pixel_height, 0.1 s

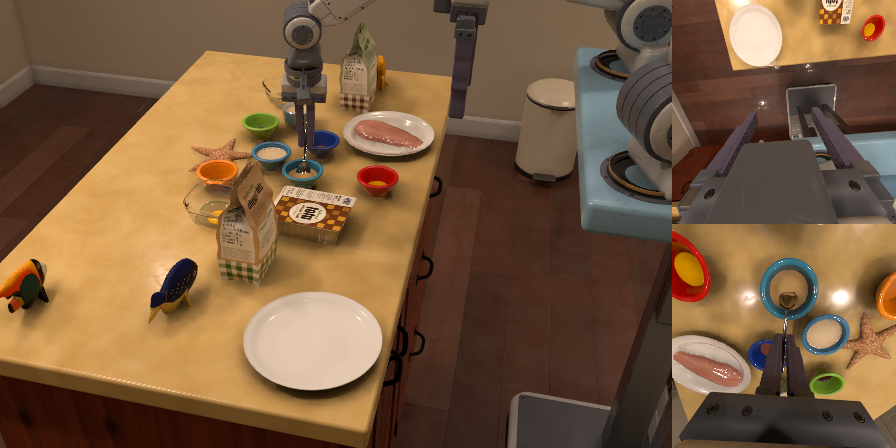R -51 711 1269, 1 99 12, -100 0 6, 6. L 155 392 824, 0 100 0, 23 0 97, 80. Camera 776, 1 58 81, 100 -1 0

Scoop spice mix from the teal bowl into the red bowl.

R305141060481500501494 L460090384
